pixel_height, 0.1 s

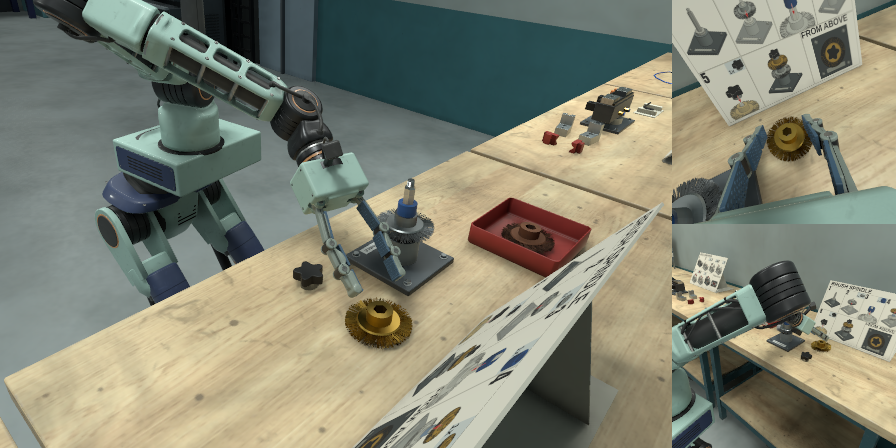R 75 417 565, 45 59 -68, -83 0 -55, 64. Base. Camera 497, 3 51 86, 100 -6 0

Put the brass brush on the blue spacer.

R372276075
